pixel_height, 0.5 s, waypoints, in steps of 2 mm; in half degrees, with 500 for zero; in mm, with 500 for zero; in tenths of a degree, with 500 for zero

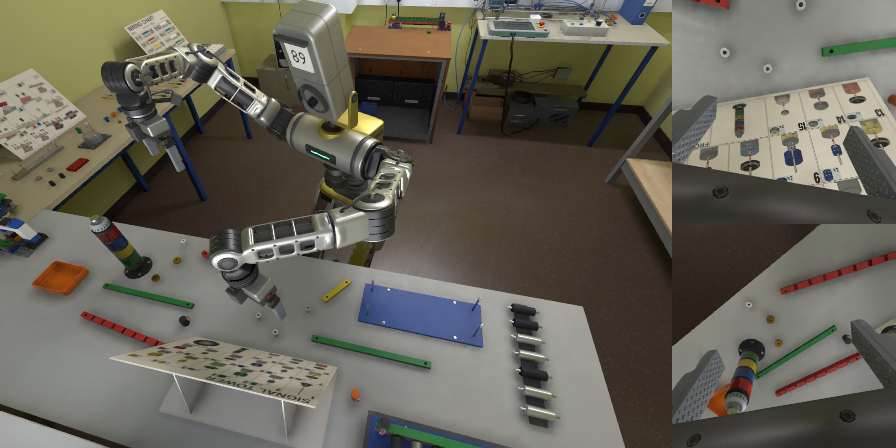R -464 481 680, 0 100 0, 79 0 -61, 110. L -196 658 351, 9 100 2, 82 -6 -56, 110. Base. Camera 1665, -3 74 67, 100 4 0

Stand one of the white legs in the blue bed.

R165157592 L264310466497498511500 B500500500
